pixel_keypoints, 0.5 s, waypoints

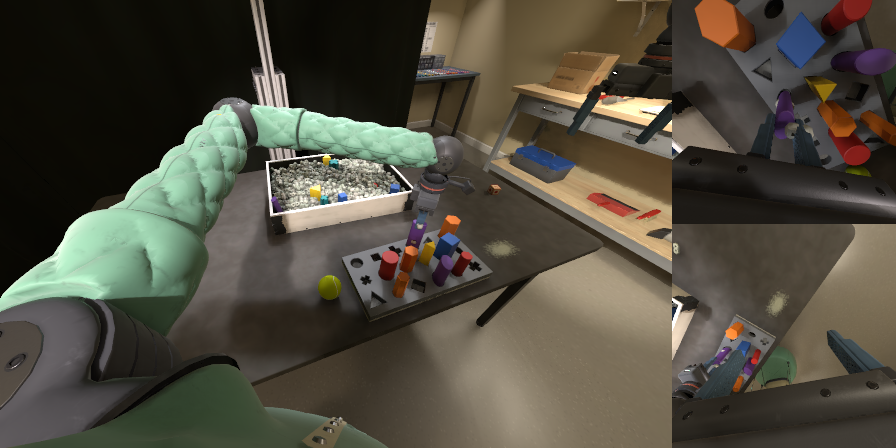R 593 -199 489, 0 74 68, 91 27 -31, 110. L 249 -6 663, 1 73 68, -44 62 -65, 24. Base. Head 24 42. Camera 588, -1 -73 -68

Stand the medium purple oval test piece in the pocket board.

R822264500732357500808370500 L593450514580504518583494506 B500500500
